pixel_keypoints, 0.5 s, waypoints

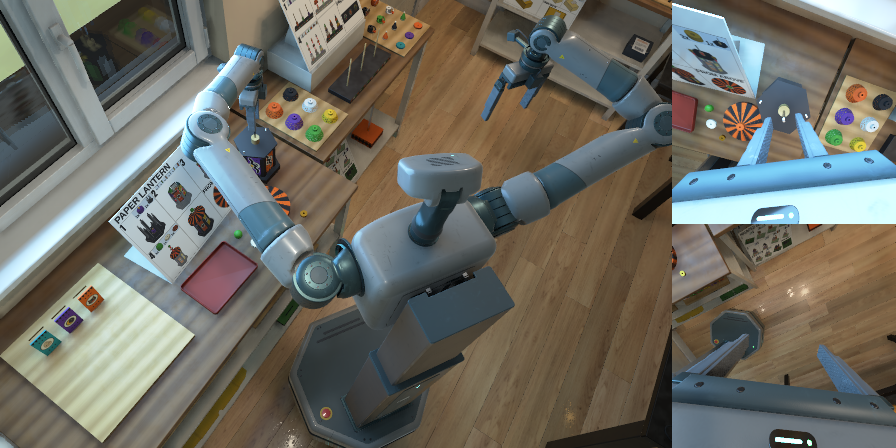R 488 -331 1411, -9 49 86, 90 -32 28, 128. L -267 -333 1593, -9 49 86, 11 -86 50, 43. Base. Camera 1490, 9 -49 -87

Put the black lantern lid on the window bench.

R685281500646337500688318500 L417335549421361545418382546 B500500500
